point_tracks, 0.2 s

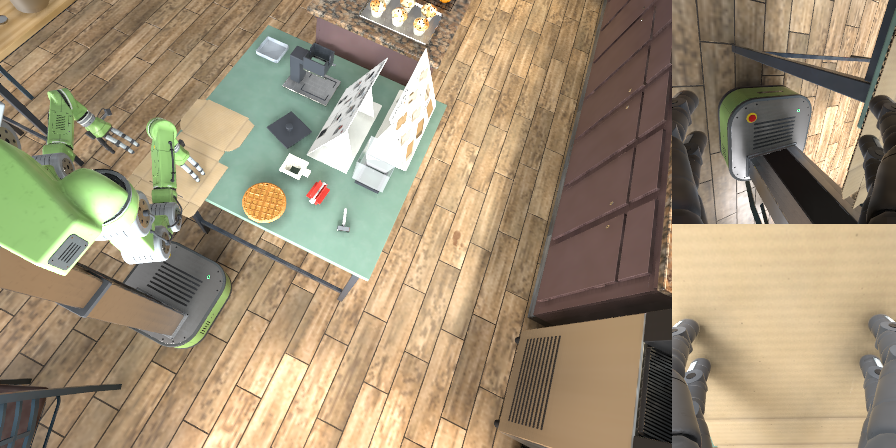R -619 -226 1416, -10 36 93, -90 -43 7, 126, tips 18 -73 147, 18 73 147, -18 74 147, -18 -73 147. L -881 -317 1444, 41 50 77, 85 11 -52, 126, tips 18 74 147, 18 -74 147, -18 -74 147, -18 74 147. Base. Camera 2064, 11 -37 -92
0: (173.4, 151.1, 1.304)
1: (198.8, 174.9, 1.411)
2: (167.5, 160.0, 1.421)
3: (0.018, -0.073, 0.147)
4: (0.018, 0.073, 0.147)
5: (-0.018, 0.074, 0.147)
6: (-0.018, -0.073, 0.147)
10: (95.9, 126.1, 1.352)
11: (132.5, 146.6, 1.406)
12: (113.8, 146.8, 1.481)
13: (0.018, 0.074, 0.147)
14: (0.018, -0.074, 0.147)
15: (-0.018, -0.074, 0.147)
16: (-0.018, 0.074, 0.147)
base: (0.000, 0.000, 0.000)

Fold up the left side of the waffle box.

0: (173.5, 152.0, 1.307)
1: (197.7, 175.3, 1.414)
2: (168.6, 161.4, 1.423)
3: (0.019, -0.072, 0.148)
4: (0.018, 0.071, 0.148)
5: (-0.018, 0.073, 0.148)
6: (-0.018, -0.073, 0.146)
10: (99.6, 129.1, 1.365)
11: (135.7, 149.3, 1.419)
12: (117.0, 149.4, 1.495)
